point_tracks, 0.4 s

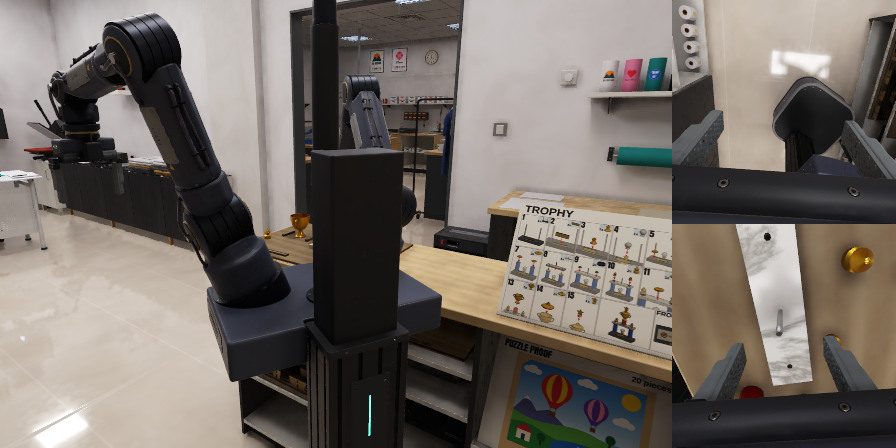R 22 18 1437, 1 96 26, 63 -21 75, 72. L -547 -69 915, 0 96 27, 58 -22 79, 110. Base. Camera 1361, 0 -96 -27
0: (341.1, 194.7, 1.405)
1: (333.0, 231.1, 1.402)
2: (349.1, 225.4, 1.471)
10: (82.5, 137.7, 0.883)
11: (120.1, 187.8, 0.966)
12: (59.4, 197.1, 0.864)
base: (0.000, 0.000, 0.000)

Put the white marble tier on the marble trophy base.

0: (336.1, 204.6, 1.423)
1: (328.6, 240.6, 1.419)
2: (343.4, 234.4, 1.491)
10: (82.7, 137.6, 0.882)
11: (120.2, 187.7, 0.966)
12: (59.5, 197.0, 0.863)
